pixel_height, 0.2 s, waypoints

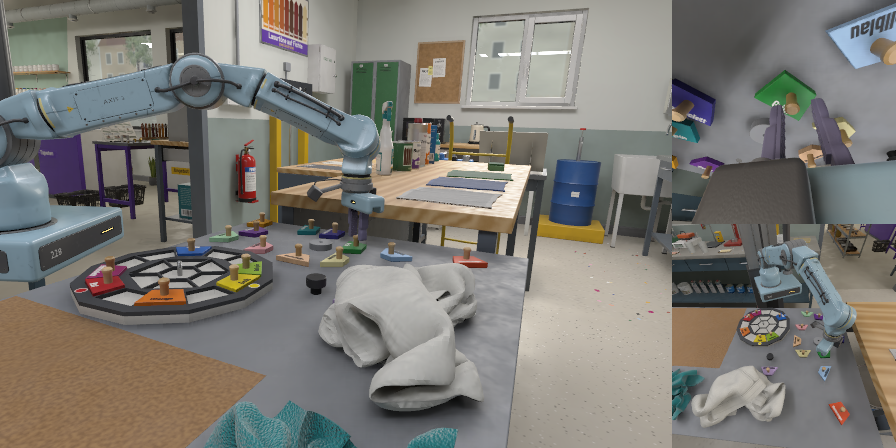R 46 226 899, -1 100 0, 50 0 -87, 27. Base. Camera 268, 1 23 97, 100 -3 0

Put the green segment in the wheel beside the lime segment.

R353236030499500498500 B500500500
